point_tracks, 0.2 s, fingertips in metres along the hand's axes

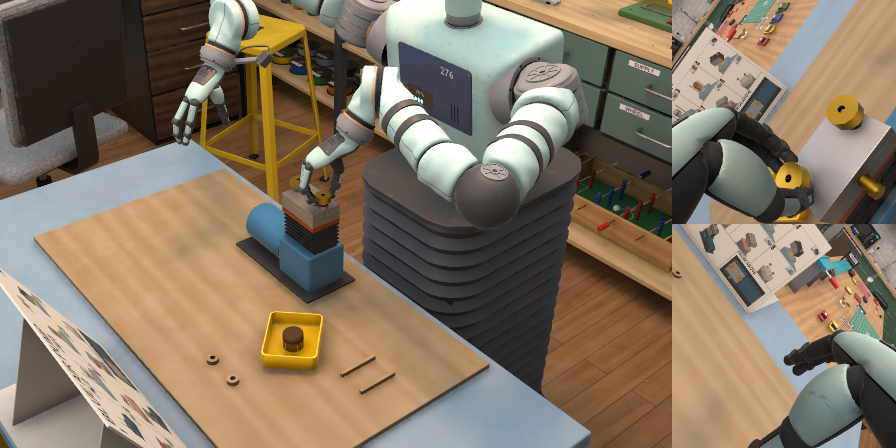R -235 -169 1547, 0 83 56, -66 41 -62, 81, tips 12 -10 103, 18 89 104, 3 89 105. L -23 -50 1449, 0 83 56, 89 -25 37, 22, tips 13 -22 104, 17 -56 105, 3 -57 105. Base. Camera 1767, 1 -83 -55
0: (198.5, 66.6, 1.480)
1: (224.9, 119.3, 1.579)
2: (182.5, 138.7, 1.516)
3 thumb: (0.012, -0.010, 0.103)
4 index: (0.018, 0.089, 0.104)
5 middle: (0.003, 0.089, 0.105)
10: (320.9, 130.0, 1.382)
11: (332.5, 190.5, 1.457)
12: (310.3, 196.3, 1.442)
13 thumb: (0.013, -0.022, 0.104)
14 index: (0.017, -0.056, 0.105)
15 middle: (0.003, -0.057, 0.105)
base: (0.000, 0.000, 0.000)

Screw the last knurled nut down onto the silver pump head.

0: (198.7, 66.6, 1.479)
1: (225.1, 119.4, 1.578)
2: (182.6, 138.7, 1.515)
3 thumb: (0.012, -0.011, 0.104)
5 middle: (0.003, 0.090, 0.105)
10: (321.2, 130.9, 1.381)
11: (329.5, 194.8, 1.446)
12: (313.8, 194.5, 1.447)
13 thumb: (0.014, -0.036, 0.101)
14 index: (0.017, -0.049, 0.104)
15 middle: (0.003, -0.052, 0.104)
